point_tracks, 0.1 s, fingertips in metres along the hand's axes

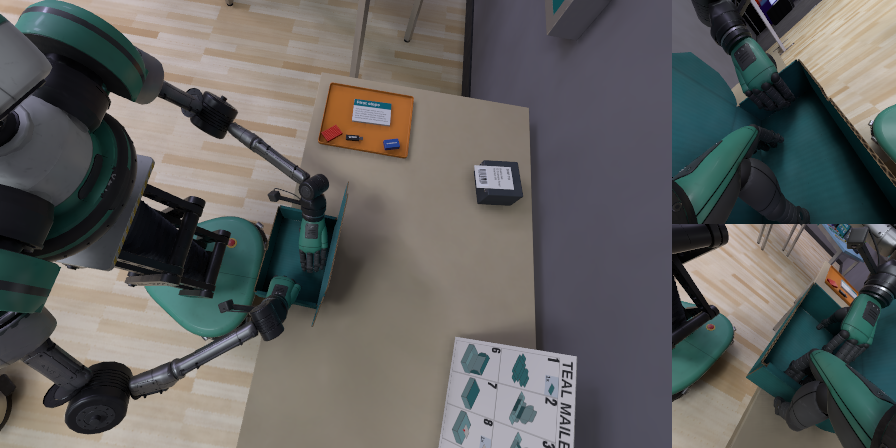R -156 205 931, -8 48 87, 18 -86 49, 9, tips 15 36 122, 20 60 124, 4 59 123, -12 61 121, -28 64 109. L -82 72 989, -4 35 94, 4 -94 35, 96, tips 16 9 123, 21 -105 124, 4 -106 125, -13 -107 121, -28 -104 102. Base. Camera 1756, 5 -33 -94
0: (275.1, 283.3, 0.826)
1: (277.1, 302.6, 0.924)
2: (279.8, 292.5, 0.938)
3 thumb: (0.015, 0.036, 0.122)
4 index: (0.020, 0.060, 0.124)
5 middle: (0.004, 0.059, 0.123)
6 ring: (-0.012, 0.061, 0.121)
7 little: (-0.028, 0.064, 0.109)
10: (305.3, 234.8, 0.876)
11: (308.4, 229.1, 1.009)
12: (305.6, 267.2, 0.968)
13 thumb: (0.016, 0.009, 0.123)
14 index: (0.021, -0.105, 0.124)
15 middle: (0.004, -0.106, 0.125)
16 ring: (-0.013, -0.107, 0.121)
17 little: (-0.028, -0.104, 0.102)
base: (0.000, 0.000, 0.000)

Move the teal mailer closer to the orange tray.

0: (275.8, 283.0, 0.826)
1: (277.9, 301.4, 0.925)
2: (280.3, 292.6, 0.937)
3 thumb: (0.016, 0.039, 0.121)
4 index: (0.021, 0.062, 0.125)
5 middle: (0.004, 0.062, 0.125)
6 ring: (-0.013, 0.062, 0.122)
10: (305.2, 236.4, 0.886)
11: (307.8, 229.5, 1.018)
12: (305.1, 267.5, 0.980)
13 thumb: (0.019, 0.008, 0.123)
15 middle: (0.003, -0.109, 0.126)
